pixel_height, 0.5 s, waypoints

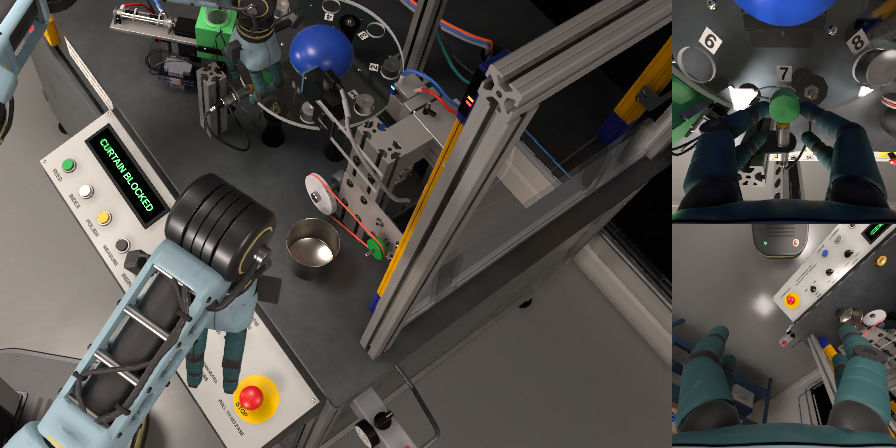R -29 745 259, 0 100 0, 14 0 99, 112, tips 19 -66 131, 19 66 131, -19 66 131, -19 -66 131. L -21 1025 790, 0 100 0, 60 0 -80, 27, tips 19 22 131, 19 -21 131, -19 -28 129, -19 28 129. Camera 1166, 11 89 45, 99 -12 0

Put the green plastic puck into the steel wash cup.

R225319420500500500500 L252069181500500500484t500495499i500509498m500500500r500500500
